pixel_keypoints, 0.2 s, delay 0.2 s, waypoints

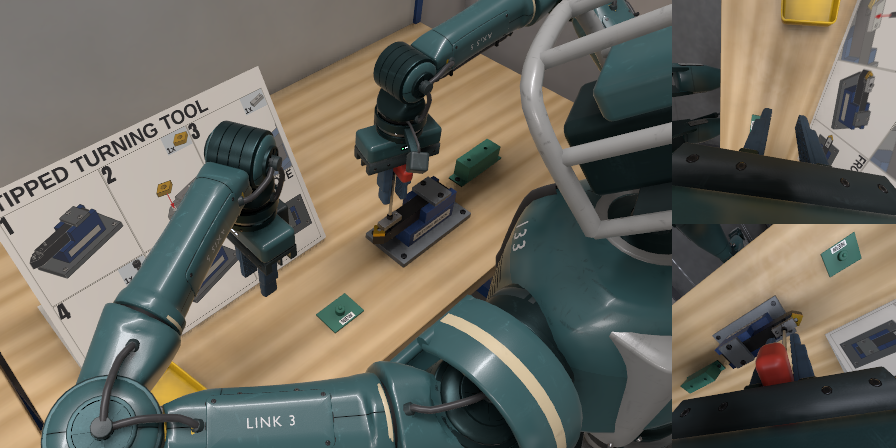R 85 -48 920, 0 67 74, -91 30 -28, 17. L -101 68 797, -1 67 74, -67 -55 49, 32. Base. Camera 785, 1 -67 -74

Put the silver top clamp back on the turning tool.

R563357501557444502554457499 L414481500411559500435594500 B499500500
